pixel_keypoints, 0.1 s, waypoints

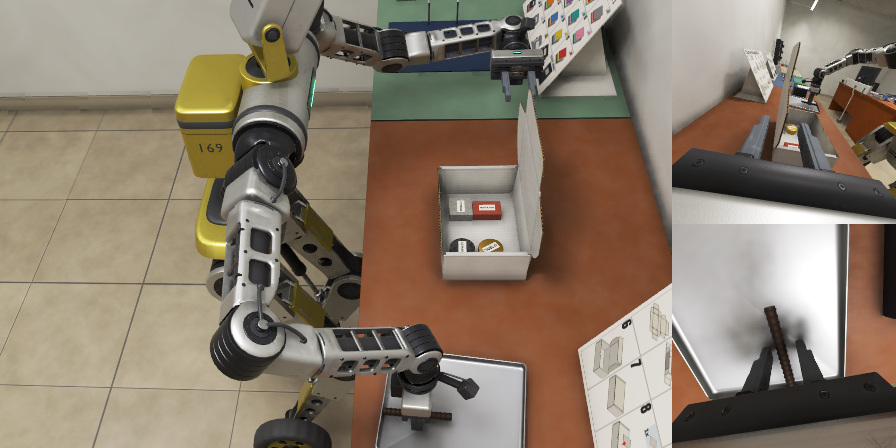R 144 333 1312, 8 67 74, -14 74 -66, 33. L 393 -276 1592, -6 80 -60, -99 1 11, 40. Base. Camera 1221, -7 -67 -74

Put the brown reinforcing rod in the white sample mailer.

R581728500580770493579790507 L677250500 B500500500
